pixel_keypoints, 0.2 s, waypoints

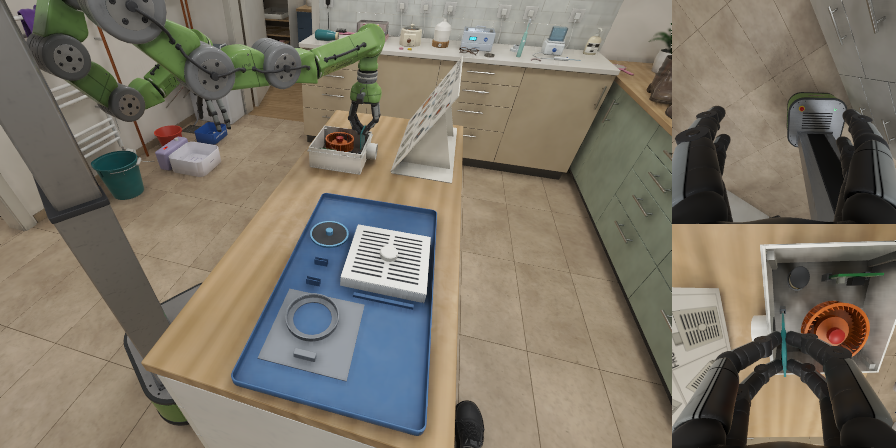R 89 -310 1113, -2 77 64, -96 -18 19, 1, tips 19 -8 147, 18 9 147, -18 9 146, -18 -8 146. L -449 -382 1267, -1 77 64, 65 49 -58, 126, tips 18 74 147, 18 -74 147, -18 -74 147, -18 74 147. Base. Camera 581, 1 -77 -64

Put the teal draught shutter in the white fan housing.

R530303503528359504525358502t500508497i500488495m500491496r500510496 L371295500387354500370335500 B500500500
